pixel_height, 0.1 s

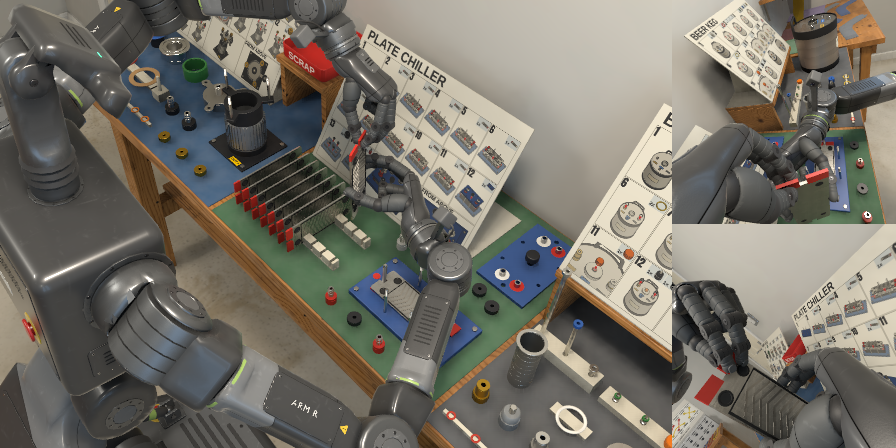R 42 872 883, -91 -3 42, 42 -8 91, 55, tips 15 12 124, 23 82 126, 6 82 125, -10 40 59, -21 40 54. L 44 794 895, -11 95 -29, -93 0 37, 0, tips 14 -39 124, 23 -53 125, 6 -54 125, -11 -43 56, -22 -42 51. Base. Camera 1103, 0 75 67, 100 0 0

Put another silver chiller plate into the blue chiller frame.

R360177230500500500485t501511499i499496500m500493499r500501498l500500499 L362133317t500501500i500499501m501499500r500500500l500500500 B500500500
